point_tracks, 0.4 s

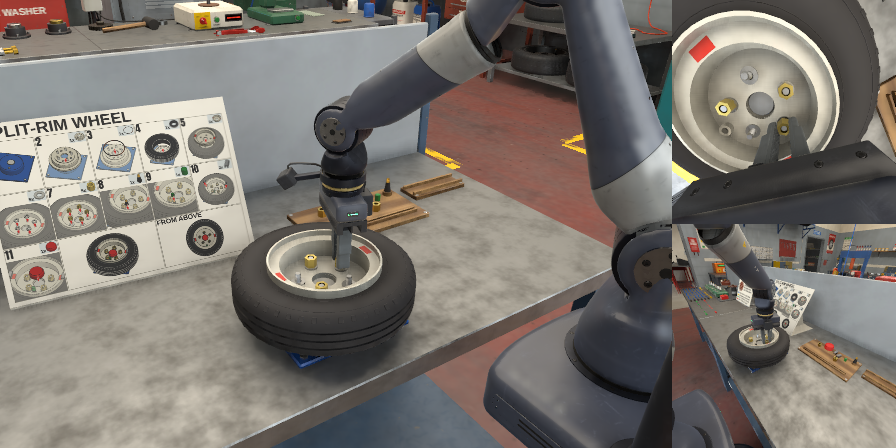R 8 53 918, -2 87 48, -26 -47 84, 16. Base. Camera 573, 2 -88 -48
0: (341.6, 188.7, 0.860)
1: (342.9, 261.5, 0.903)
2: (336.8, 249.9, 0.934)
base: (0.000, 0.000, 0.000)

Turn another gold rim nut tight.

0: (341.9, 188.5, 0.860)
1: (334.4, 259.2, 0.908)
2: (346.2, 252.0, 0.928)
